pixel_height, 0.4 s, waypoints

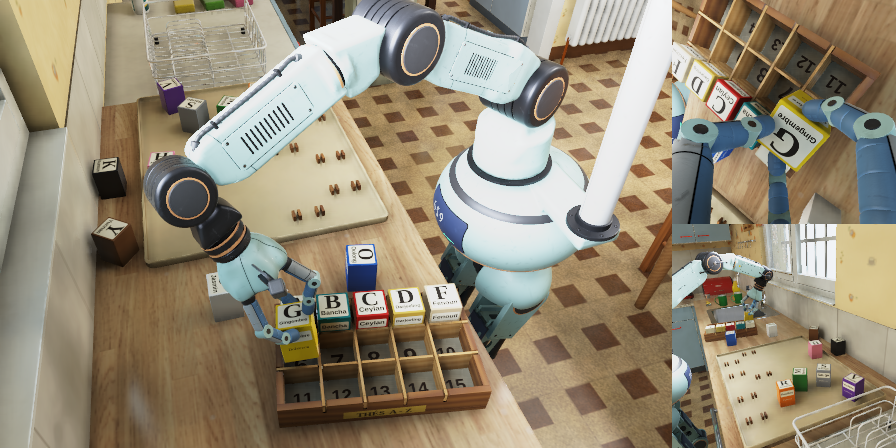R -55 630 489, 51 86 -6, -86 50 -14, 38, tips 0 -18 141, 30 9 145, -30 9 145. Base. Camera 764, 0 68 73, 100 0 0

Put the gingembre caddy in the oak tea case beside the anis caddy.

R293317123500500500486t500511494i463492482m537490482 B500500500
